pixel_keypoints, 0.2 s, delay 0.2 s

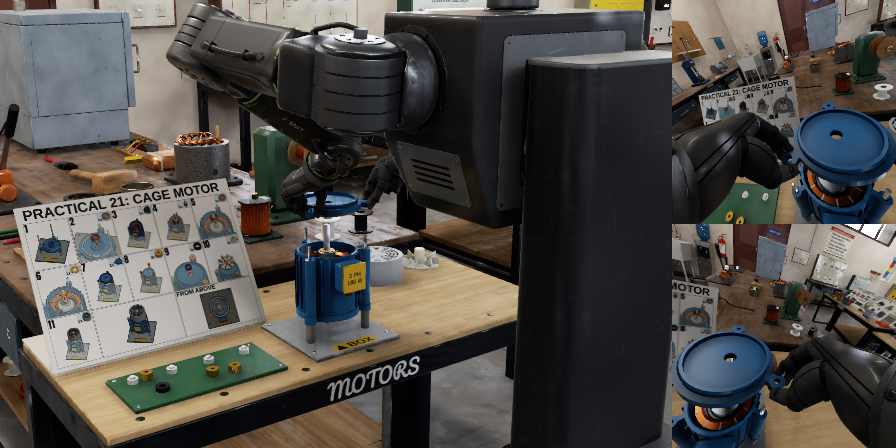R 64 -43 1617, -44 86 26, -11 -33 94, 12, tips 12 26 104, 19 53 106, 5 49 104, -9 36 47, -18 35 43. L -46 -23 1547, 15 75 64, 88 19 -43, 13, tips 13 -26 104, 19 -53 106, 5 -51 105, -9 -36 47, -18 -35 43. Base. Camera 1412, -1 -96 -27

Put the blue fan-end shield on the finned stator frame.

R560387497531475500530470493t500525489i498481492m500491495r500500500l500500500 L459408495476490497466487494t501476490i499516494m500511495r500501500l500501500 B500500500
